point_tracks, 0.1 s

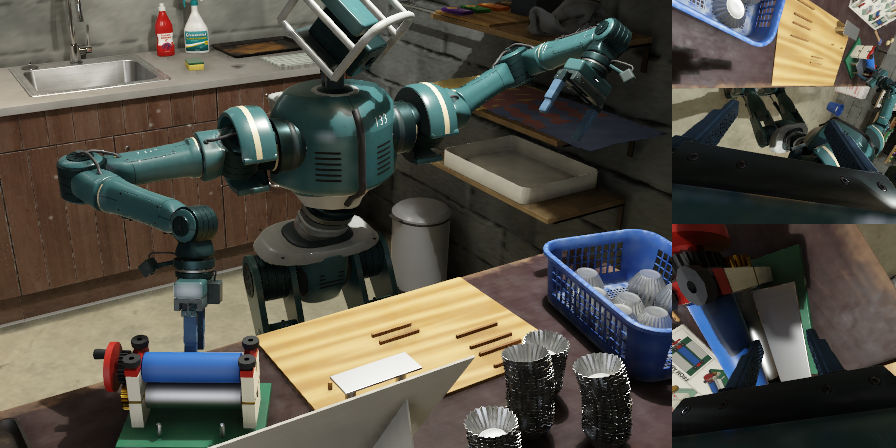R -238 208 1345, -2 99 10, 1 -10 99, 56. L 478 -217 1688, -51 86 1, -72 -42 -55, 110. Base. Camera 851, 0 -91 -42
0: (193.5, 275.9, 1.333)
1: (189.3, 352.1, 1.308)
2: (197.7, 340.7, 1.383)
10: (590.0, 71.5, 1.687)
11: (543.3, 105.0, 1.652)
12: (578.1, 135.3, 1.723)
base: (0.000, 0.000, 0.000)

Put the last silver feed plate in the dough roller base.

0: (196.9, 255.9, 1.325)
1: (193.2, 332.2, 1.299)
2: (201.0, 321.8, 1.375)
10: (590.0, 71.6, 1.687)
11: (543.3, 105.1, 1.652)
12: (578.1, 135.3, 1.723)
